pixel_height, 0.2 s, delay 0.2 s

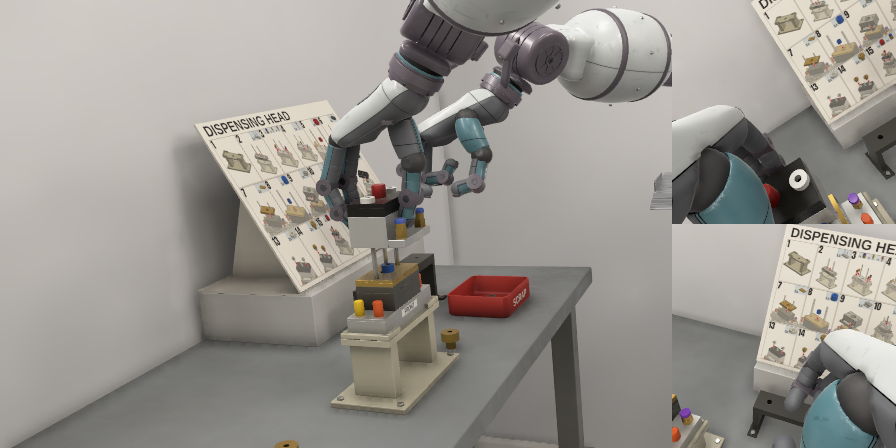R 133 202 1199, -19 92 -36, -88 0 47, 14, tips 24 34 133, 26 83 135, 9 54 93. L 34 180 1020, 0 100 1, 89 1 -46, 44, tips 21 -25 153, 29 -89 154, 6 -90 154. Camera 404, -2 18 98, 99 11 0

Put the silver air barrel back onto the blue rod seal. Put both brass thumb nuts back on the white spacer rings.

R442197202500500500501t500500500i500500500m500500499 L381217216500500500485t502474494i500517496m500509497
